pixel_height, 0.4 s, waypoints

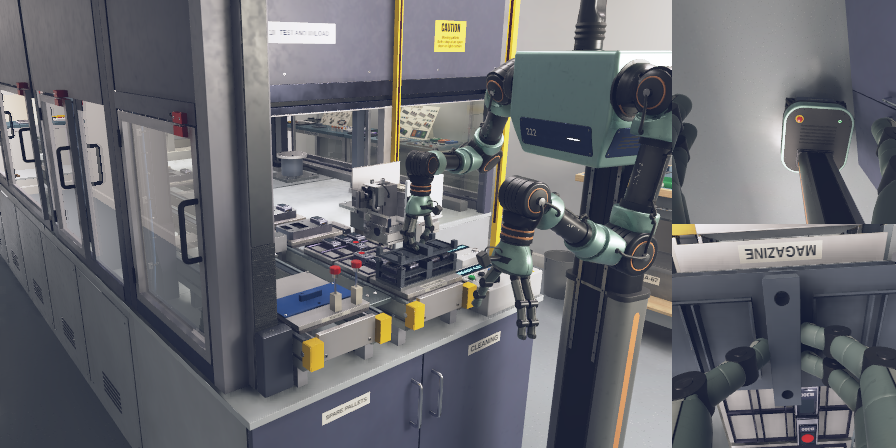R 237 534 1584, -1 100 -1, -79 -1 -62, 16, tips 0 -16 145, 12 17 146, -12 17 146. L 319 488 1017, -12 99 -6, -40 0 92, 126, tips 0 75 145, 12 -74 147, -12 -74 147. Base. Camera 798, 0 29 96, 100 0 0

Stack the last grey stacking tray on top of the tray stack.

R417243263500500500485t500518492i500483493m500484494 L500314310 B500500500
